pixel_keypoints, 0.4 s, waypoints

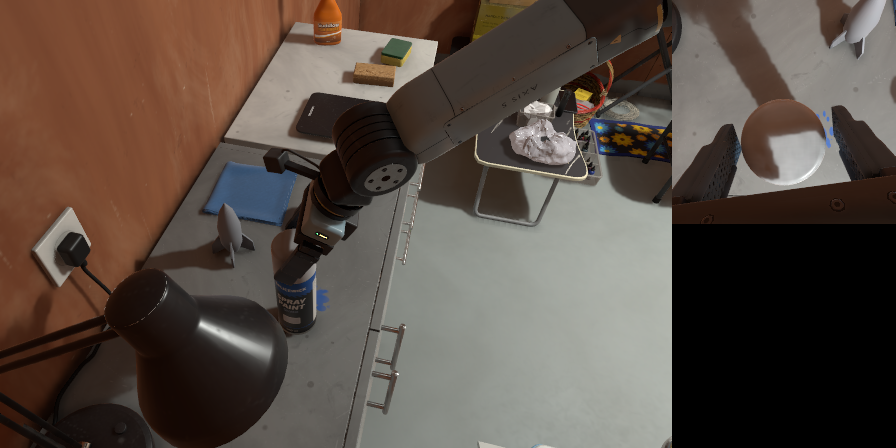R -64 38 723, -48 55 68, 10 -74 67, 82. Camera 1529, 2 -67 -74

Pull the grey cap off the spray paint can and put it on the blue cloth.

R490476514446588513458507512
